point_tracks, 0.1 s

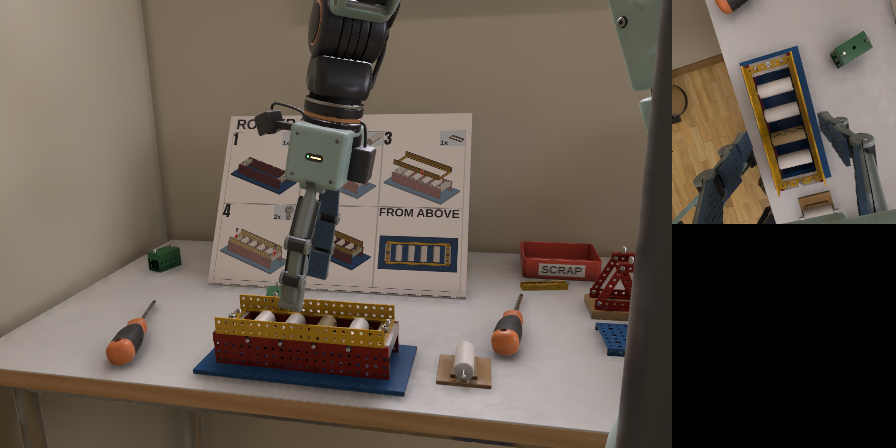R -34 63 687, -16 94 31, 26 -26 93, 90. Base. Camera 347, -3 -97 -26
0: (321.5, 178.3, 0.651)
1: (290.1, 295.0, 0.636)
2: (319.2, 262.3, 0.738)
base: (0.000, 0.000, 0.000)

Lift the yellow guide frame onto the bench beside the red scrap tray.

0: (321.4, 195.4, 0.656)
1: (290.4, 311.6, 0.642)
2: (318.7, 276.9, 0.744)
